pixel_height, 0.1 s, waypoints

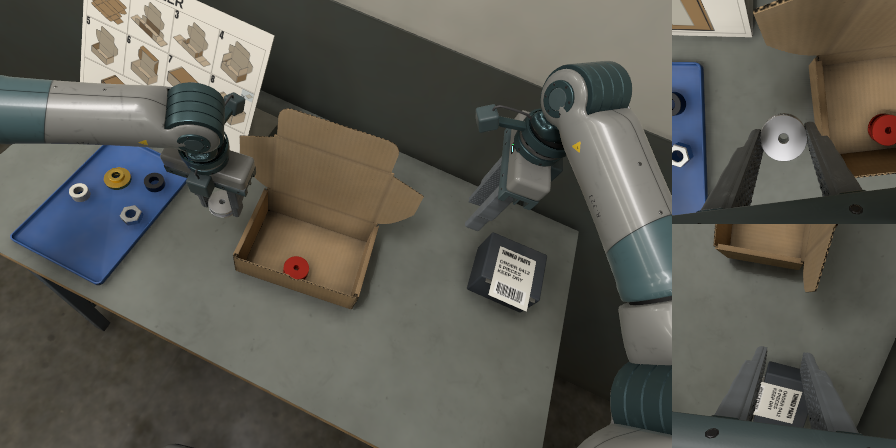R 314 571 370, -5 100 1, 27 0 96, 39. L -111 690 420, 3 99 13, 96 1 -27, 48. Camera 806, 12 86 49, 99 -14 0

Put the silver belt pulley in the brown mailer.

R476210236499499500500 L268208112501501499490
